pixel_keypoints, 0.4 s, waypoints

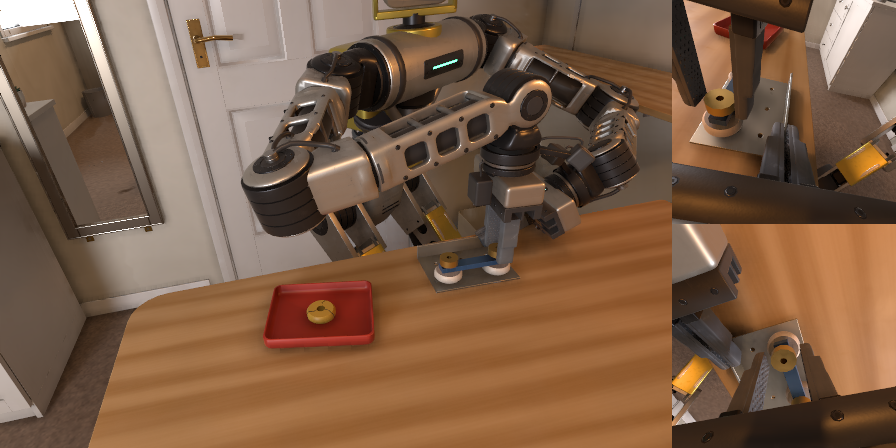R 230 31 622, 9 85 51, 8 51 -86, 34. L 236 19 691, -84 52 15, -15 -49 86, 3. Base. Camera 1189, -9 -86 -51

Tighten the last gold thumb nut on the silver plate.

R669415500651517500670546501 L717456500646512497650521503 B500500500
